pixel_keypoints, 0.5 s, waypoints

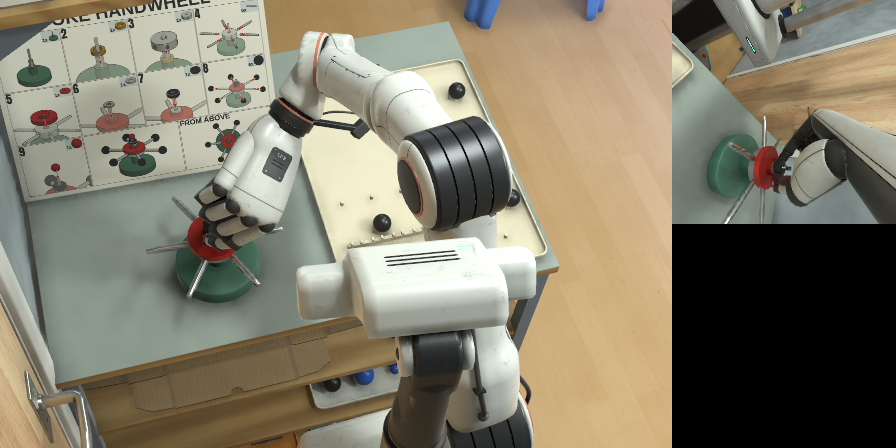R -175 1 1554, -66 38 65, -7 83 -55, 12, tips 19 43 176, 22 89 178, 10 64 89, -14 61 79, -31 59 72. Base. Camera 2333, 3 -54 -84

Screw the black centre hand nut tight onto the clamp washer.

R426471491382491497377507502t510534487i506467487m500500500r500500500l501500501 B500500500
